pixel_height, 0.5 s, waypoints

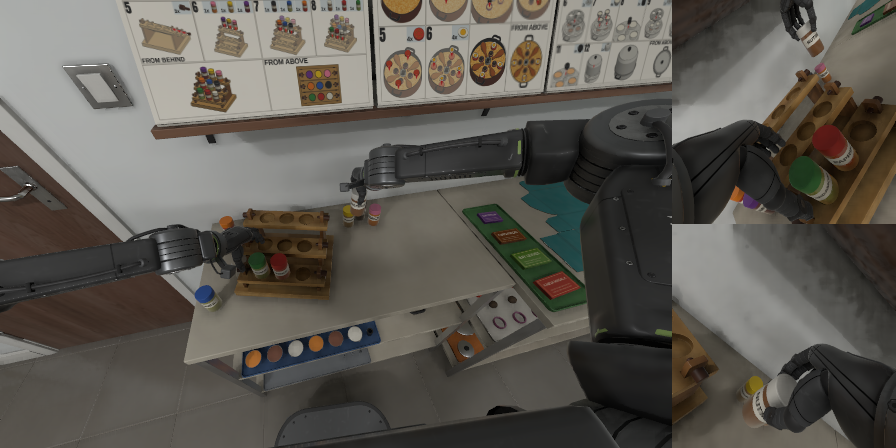R 60 395 481, -3 99 14, -17 -15 97, 35, tips 13 15 104, 18 62 105, 4 64 105, -11 57 102, -23 58 92. L -216 469 336, 5 99 13, -35 14 -93, 72, tips 13 3 105, 18 -82 105, 3 -81 106, -11 -82 102, -24 -82 89. Base. Camera 620, 0 73 68, 100 0 0

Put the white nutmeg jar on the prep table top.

R393183174501506499485t501517496i499489498m500493498r500499500l500500500 L253253146500500500499t500500500i500500501m500500500l501500500 B500500500
